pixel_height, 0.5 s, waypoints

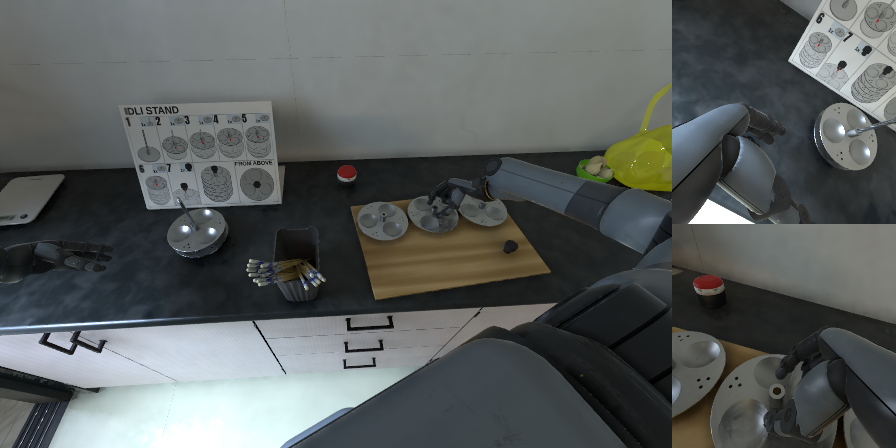R 301 610 566, -48 87 -13, -14 7 99, 22, tips 17 20 124, 26 73 125, 6 43 75, -13 41 66. L -499 504 317, 81 57 15, 52 -56 -64, 96, tips 17 13 122, 29 -106 123, 6 -107 125, -18 -107 121. Camera 654, 0 77 64, 100 0 0

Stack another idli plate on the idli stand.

R436207041500500500499t500500500i500501500m500500500r500500500 L099259149
